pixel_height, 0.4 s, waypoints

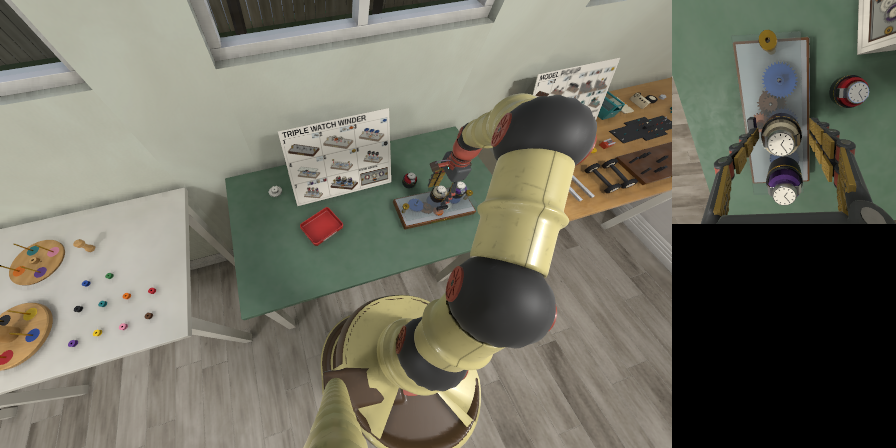R 398 795 561, 0 100 -1, -23 1 97, 81. Base. Camera 887, 0 88 47, 100 0 0

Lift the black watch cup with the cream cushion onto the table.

R438193092500500500470 B500501500
